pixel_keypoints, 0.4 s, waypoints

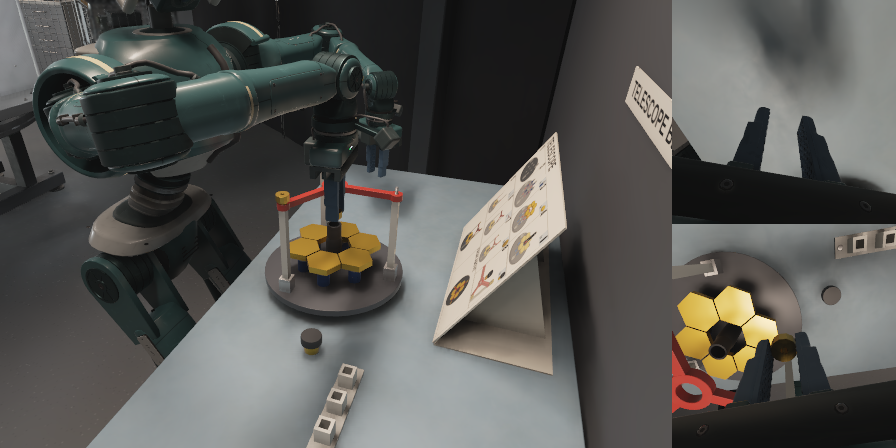R -2 -24 762, 0 88 48, -26 46 -85, 23. L 102 -137 1188, -1 87 50, 65 38 -65, 28. Base. Camera 1382, 1 -87 -50

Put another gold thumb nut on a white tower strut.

R545318540541422524542429549 L542348500546422500533413500 B500500500
